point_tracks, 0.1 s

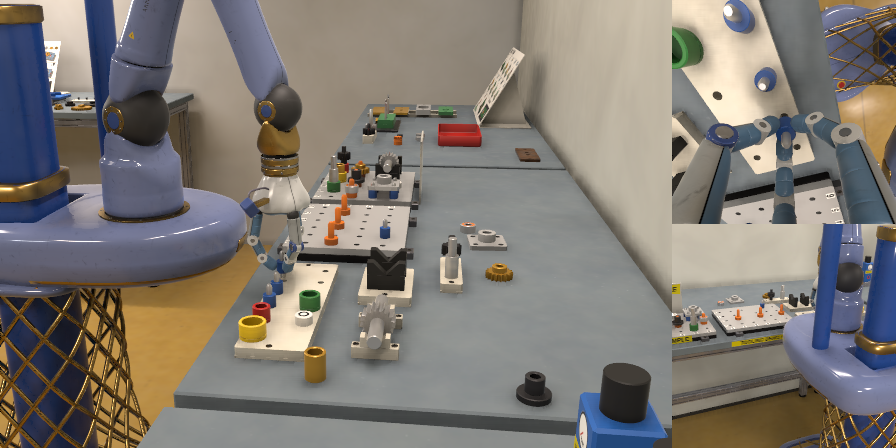R -87 61 1181, 1 95 30, -53 -25 81, 14, tips 0 -13 146, 14 8 146, -13 8 146. Base. Camera 446, -1 -95 -30
0: (279.9, 189.7, 1.146)
1: (287.3, 263.5, 1.167)
2: (277.4, 257.5, 1.195)
3: (0.000, -0.013, 0.146)
4: (0.014, 0.008, 0.146)
5: (-0.013, 0.008, 0.146)
base: (0.000, 0.000, 0.000)

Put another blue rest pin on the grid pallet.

0: (279.9, 187.3, 1.144)
1: (285.1, 260.0, 1.172)
2: (279.4, 256.5, 1.188)
3: (0.000, -0.002, 0.141)
4: (0.002, 0.001, 0.139)
5: (0.000, 0.000, 0.139)
